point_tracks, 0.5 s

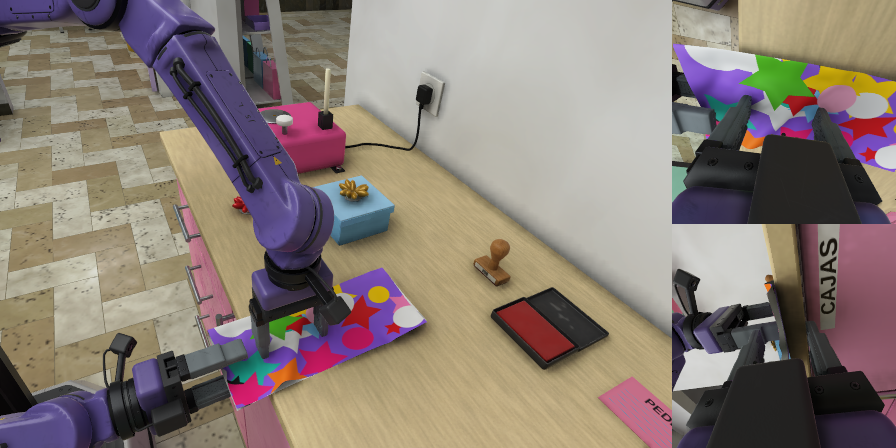R -134 193 588, 88 -23 40, -7 79 60, 55. L -62 159 619, -7 80 60, 88 -23 40, 80. Camera 517, 7 -79 -60
0: (143.0, 400.2, 0.540)
1: (234.7, 347.8, 0.565)
2: (238.7, 380.8, 0.611)
10: (291.8, 272.9, 0.546)
11: (322.6, 322.3, 0.639)
12: (258.1, 345.8, 0.599)

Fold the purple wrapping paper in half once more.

0: (146.1, 399.0, 0.541)
1: (238.6, 356.4, 0.579)
2: (240.2, 371.7, 0.600)
10: (291.7, 273.1, 0.546)
11: (322.5, 322.5, 0.639)
12: (258.0, 346.0, 0.599)
